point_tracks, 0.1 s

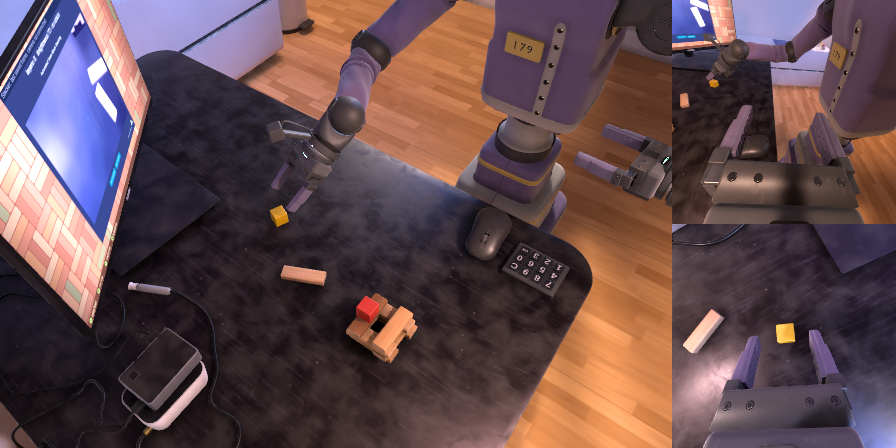R -91 -54 889, -61 73 32, -50 -66 56, 54. L 370 -109 693, -70 -49 52, 71 -57 41, 68. Camera 1459, -5 -62 -78
0: (324.8, 141.1, 0.850)
1: (294.1, 206.2, 0.868)
2: (276.1, 180.3, 0.910)
10: (688.9, 184.0, 0.631)
11: (612.5, 130.2, 0.711)
12: (581.8, 161.7, 0.675)

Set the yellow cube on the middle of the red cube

0: (323.8, 143.5, 0.853)
1: (293.2, 208.3, 0.871)
2: (275.3, 182.4, 0.912)
10: (688.8, 183.7, 0.631)
11: (612.4, 130.1, 0.712)
12: (581.8, 161.5, 0.675)
